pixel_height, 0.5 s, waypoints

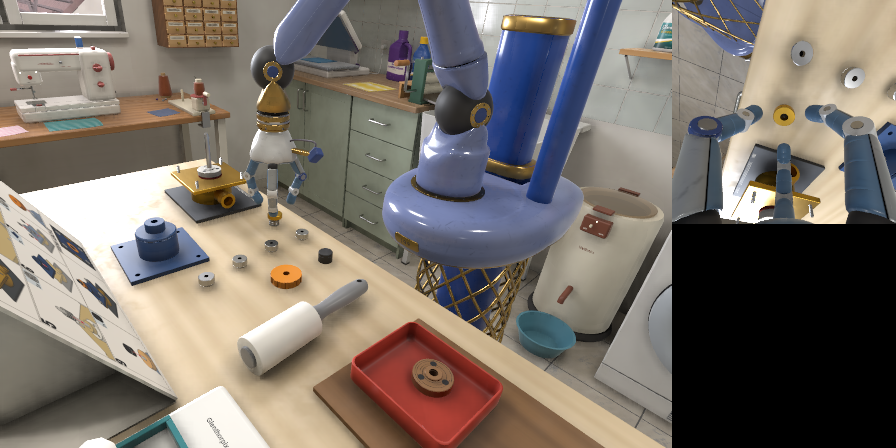R -102 357 735, 0 100 0, -82 0 -57, 56, tips 0 -36 147, 31 18 147, -31 18 147. Base. Camera 410, 3 48 88, 100 -6 0

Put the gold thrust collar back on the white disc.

R273210032500500500482t500508499i494496499m506496499 B500500500
